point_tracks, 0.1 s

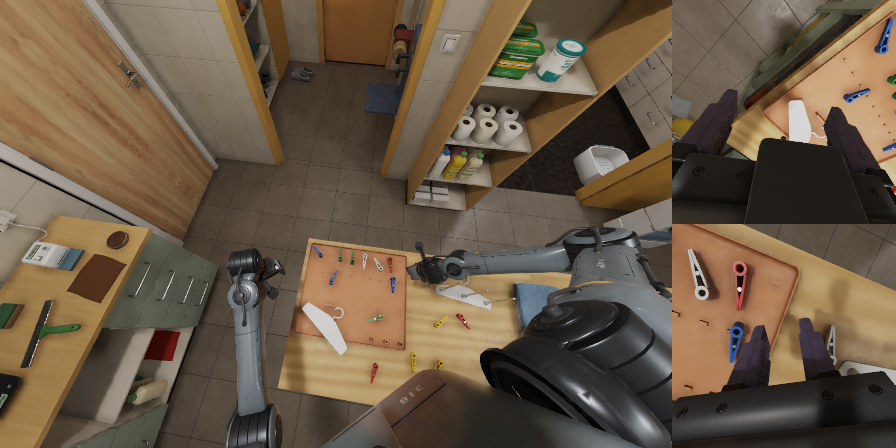R 321 184 932, 0 16 99, 92 -38 6, 33. L -232 186 766, 0 41 91, 86 -46 21, 94. Base. Camera 1041, 0 -41 -91
0: (423.5, 268.4, 0.813)
1: (406.4, 269.7, 0.930)
2: (417.8, 264.6, 0.933)
10: (255.9, 269.7, 0.656)
11: (282.4, 269.0, 0.778)
12: (251.5, 286.2, 0.754)
base: (0.000, 0.000, 0.000)

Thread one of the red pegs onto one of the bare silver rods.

0: (407.8, 267.5, 0.847)
1: (392.6, 264.8, 0.967)
2: (404.7, 263.0, 0.967)
10: (255.9, 269.7, 0.656)
11: (282.4, 268.9, 0.778)
12: (251.6, 286.1, 0.754)
